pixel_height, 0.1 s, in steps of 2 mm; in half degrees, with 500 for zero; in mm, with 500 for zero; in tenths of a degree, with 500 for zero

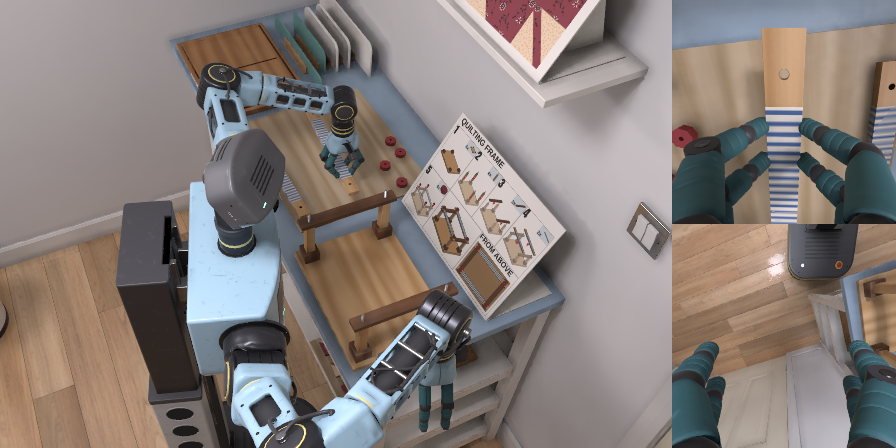R 173 1121 580, 0 100 0, -11 0 99, 112, tips 19 -66 131, 19 66 131, -19 66 131, -19 -66 131. L 34 1359 1347, 1 100 0, -94 0 -33, 23, tips 19 19 129, 19 -20 131, -19 -19 131, -19 20 130. Base. Camera 2259, 1 76 65, 100 -1 0

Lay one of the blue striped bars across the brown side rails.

R426387569500500500500 L340163461500515500485t500471484i500545468m500544468r500456470 B500500500
